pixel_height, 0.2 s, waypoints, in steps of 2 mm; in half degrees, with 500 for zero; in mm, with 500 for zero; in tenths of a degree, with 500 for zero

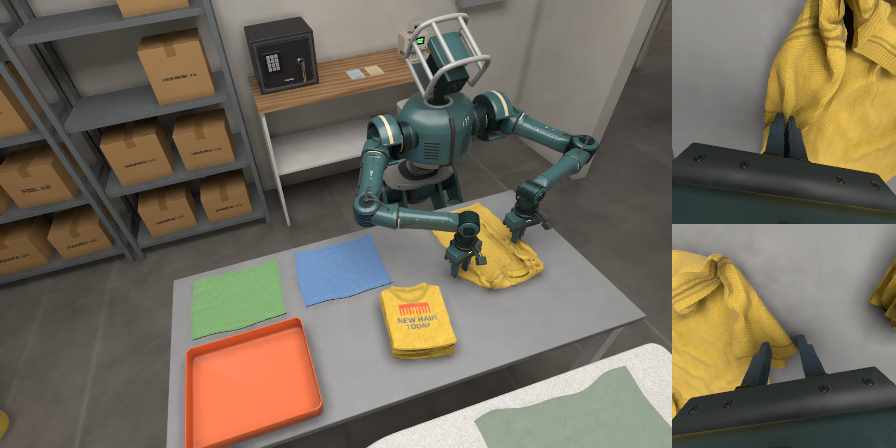R 314 994 816, 0 100 0, -85 0 -52, 36. L 535 990 938, 0 100 1, -96 0 -29, 3. Base. Camera 1818, -6 68 73, 100 9 0

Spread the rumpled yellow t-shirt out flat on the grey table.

R458270411500500500501 L515238414500500500497 B500500500
